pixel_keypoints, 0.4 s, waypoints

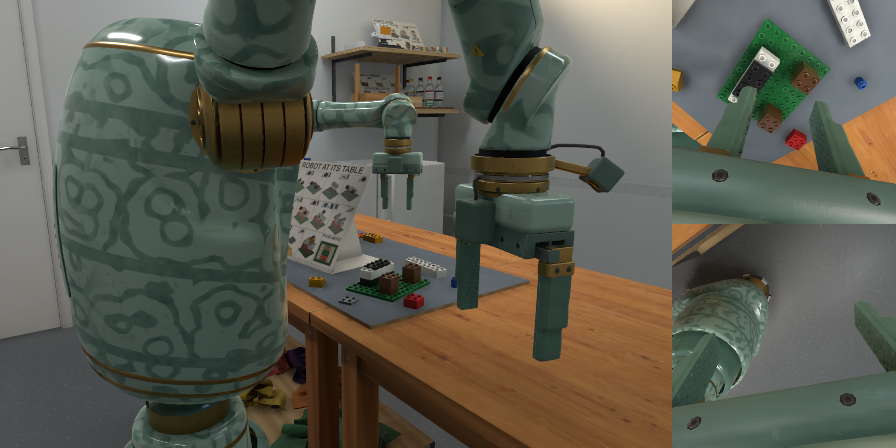R 155 88 462, 1 98 20, 29 19 -94, 110. L 145 -47 1171, 2 98 19, 96 4 -28, 46. Base. Camera 386, -1 -98 -20

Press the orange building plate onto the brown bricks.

R671448500 L606383563617454575592455549 B500500500
